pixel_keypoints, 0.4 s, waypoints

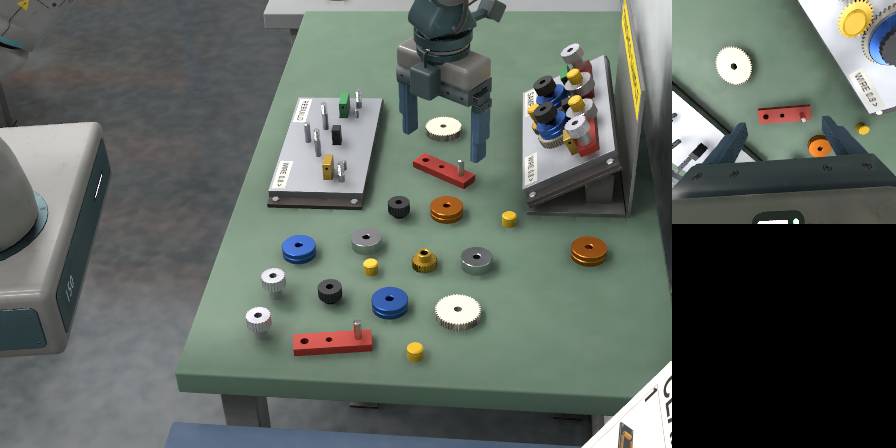R 135 -110 1355, 6 80 60, 73 37 -57, 97. Base. Camera 790, -7 -80 -60

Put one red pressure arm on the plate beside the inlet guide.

R605288519 B500500500
